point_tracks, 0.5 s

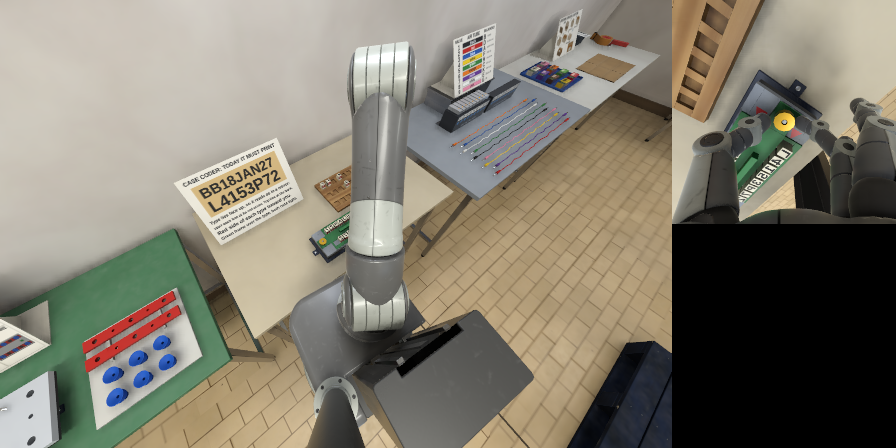R 163 -74 987, 0 53 85, 94 30 -19, 32, tips 0 -30 176, 30 95 177, 0 25 178, -30 95 176. Base. Camera 872, 0 -53 -85
0: (376.2, 188.2, 0.885)
1: (366.3, 204.4, 0.992)
2: (377.7, 207.8, 0.982)
3: (0.000, -0.030, 0.176)
4: (0.030, 0.095, 0.177)
5: (0.000, 0.025, 0.178)
6: (-0.030, 0.095, 0.176)
base: (0.000, 0.000, 0.000)

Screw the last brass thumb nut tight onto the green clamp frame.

0: (376.0, 188.2, 0.885)
1: (367.7, 209.4, 0.978)
2: (376.0, 202.9, 0.997)
4: (0.030, 0.117, 0.163)
5: (0.000, 0.027, 0.178)
6: (-0.030, 0.117, 0.163)
